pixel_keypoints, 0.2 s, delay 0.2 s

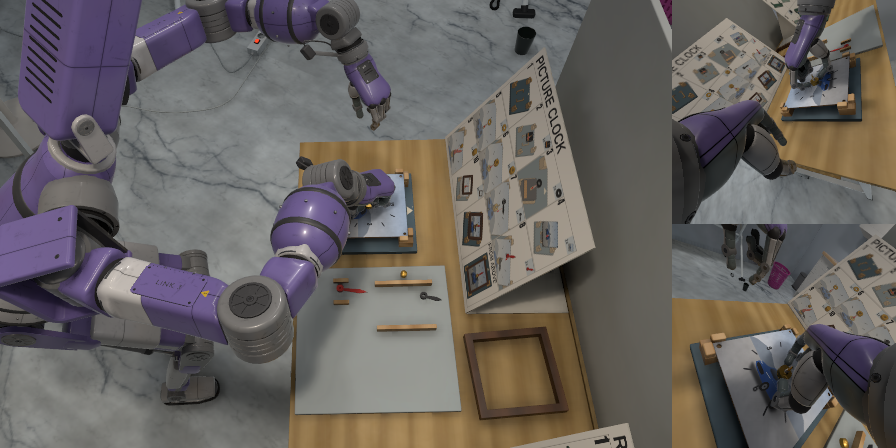R 68 -37 1184, 3 51 86, 81 -52 28, 13, tips 17 27 106, 18 66 108, 7 45 63, -10 42 56. L 66 -225 1246, 4 51 86, -64 -65 41, 16, tips 15 -25 125, 15 -68 125, 6 -43 74, -10 -41 66. Base. Camera 1043, -4 -50 -86

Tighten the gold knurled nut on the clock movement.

R534420500532478499535463502t500500500i499500500m500499511r500499509 L530282500525336499534349501t500499500i500500500m500500500r500500500 B500500500
